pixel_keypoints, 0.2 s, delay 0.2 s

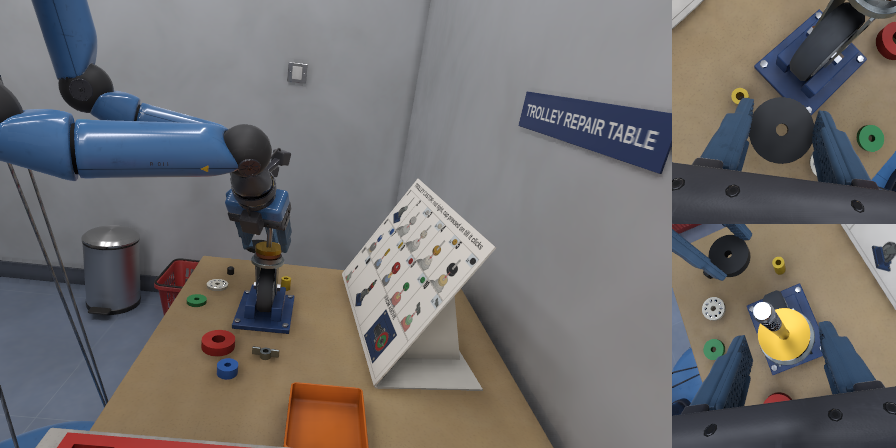R -127 28 848, 2 60 80, 97 18 -16, 62. L -165 37 1014, 25 96 -15, -78 11 -61, 54. Base. Camera 499, 12 -94 -33

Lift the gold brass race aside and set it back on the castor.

R424461526423519520445526527 L409492540408570545434564538 B500500500
